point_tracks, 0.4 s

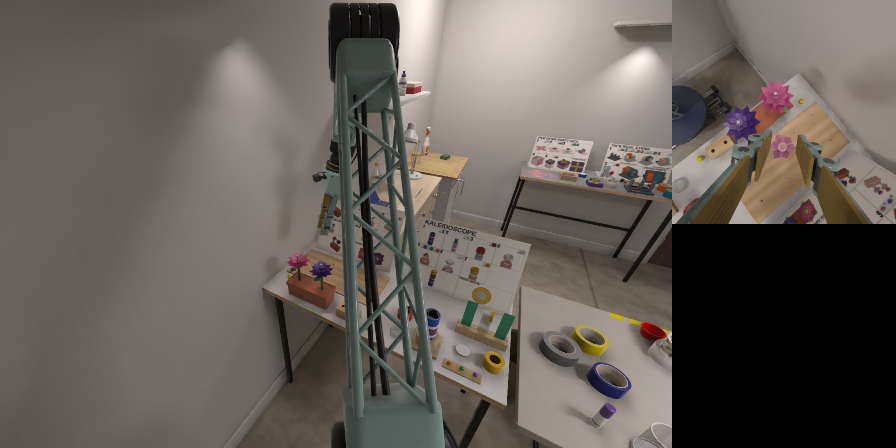R -50 9 1121, -23 86 45, -22 -50 84, 43. Base. Camera 884, 0 -86 -51
0: (329.2, 198.3, 1.066)
1: (324.0, 229.2, 1.094)
2: (321.1, 221.2, 1.147)
base: (0.000, 0.000, 0.000)

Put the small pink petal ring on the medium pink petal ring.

0: (313.5, 207.1, 1.034)
1: (307.1, 237.5, 1.068)
2: (307.1, 230.4, 1.113)
